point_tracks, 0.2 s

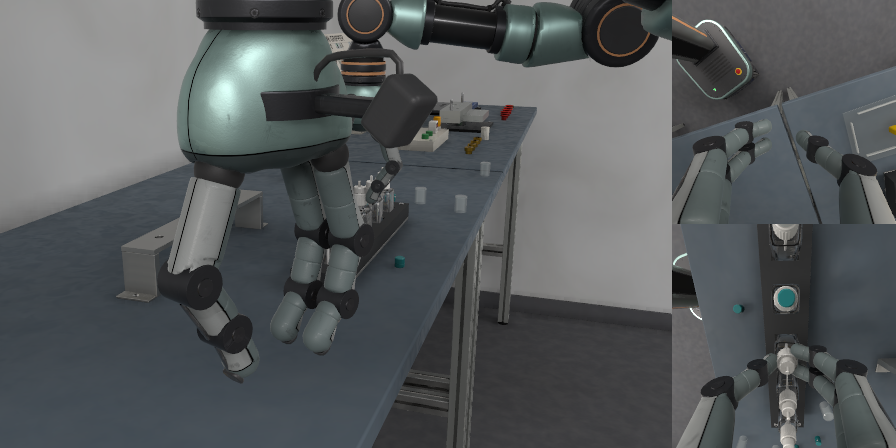R 35 -44 975, 0 96 28, -96 -8 27, 12, tips 0 -14 145, 12 15 146, -12 15 145. L -32 54 354, 0 96 28, -64 21 -74, 26, tips 0 22 146, 12 -21 146, -12 -21 147. Base. Camera 1164, 0 -96 -28
0: (361.8, 103.4, 0.941)
1: (371.9, 192.0, 0.970)
2: (349.3, 190.4, 0.979)
3: (0.000, -0.014, 0.145)
4: (0.012, 0.015, 0.146)
5: (-0.012, 0.015, 0.145)
10: (266.0, 87.9, 0.320)
11: (237.5, 346.6, 0.338)
12: (302.3, 316.6, 0.371)
13: (0.000, 0.022, 0.146)
14: (0.012, -0.021, 0.146)
15: (-0.012, -0.021, 0.147)
base: (0.000, 0.000, 0.000)

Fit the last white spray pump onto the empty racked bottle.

0: (361.4, 103.7, 0.940)
1: (365.1, 192.9, 0.967)
2: (354.7, 190.3, 0.981)
3: (0.000, 0.003, 0.138)
4: (0.012, 0.002, 0.140)
5: (-0.012, 0.003, 0.141)
10: (265.3, 88.1, 0.321)
11: (236.8, 346.8, 0.337)
12: (302.0, 316.7, 0.371)
13: (0.000, 0.022, 0.145)
